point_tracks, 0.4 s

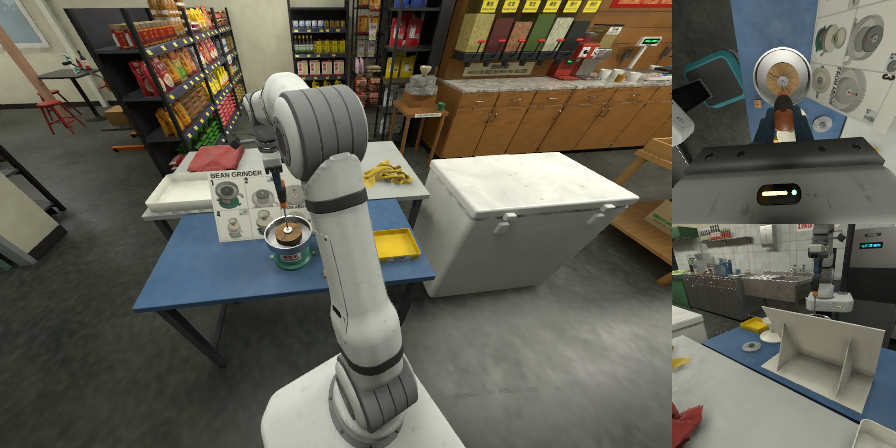R -180 -124 725, 2 71 70, -24 -68 69, 24. Camera 1558, 0 -73 -68
0: (269.2, 147.4, 0.641)
1: (277.9, 187.5, 0.710)
2: (277.0, 179.5, 0.740)

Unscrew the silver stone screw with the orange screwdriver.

0: (269.2, 149.1, 0.643)
1: (277.8, 187.9, 0.716)
2: (277.1, 181.8, 0.740)
